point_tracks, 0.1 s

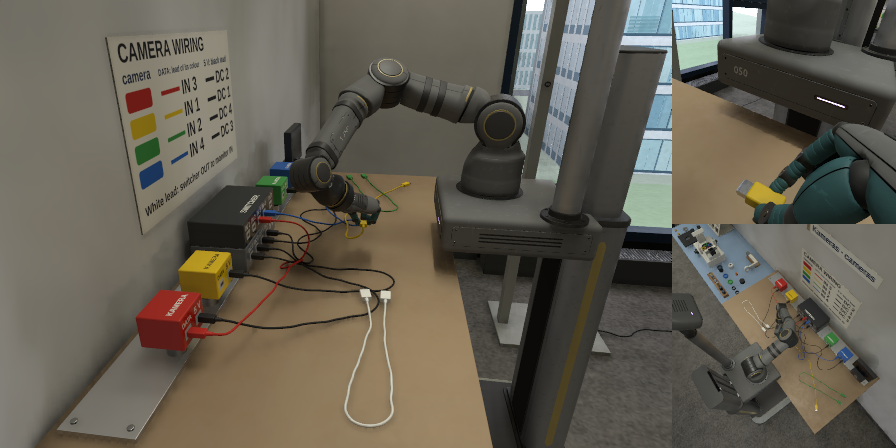R 62 -5 1024, 2 51 86, 100 2 -3, 5, tips 14 27 105, 14 50 105, 6 38 52. Base. Camera 495, 1 -91 -41
0: (364.8, 189.7, 0.921)
1: (357.4, 220.5, 1.024)
2: (368.5, 220.7, 1.024)
3: (0.014, 0.027, 0.105)
4: (0.014, 0.050, 0.105)
5: (0.006, 0.038, 0.052)
base: (0.000, 0.000, 0.000)

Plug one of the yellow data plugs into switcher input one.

0: (366.1, 190.8, 0.904)
1: (352.2, 222.6, 1.004)
2: (361.1, 222.0, 1.008)
3: (0.014, 0.038, 0.101)
4: (0.015, 0.040, 0.102)
5: (0.006, 0.038, 0.053)
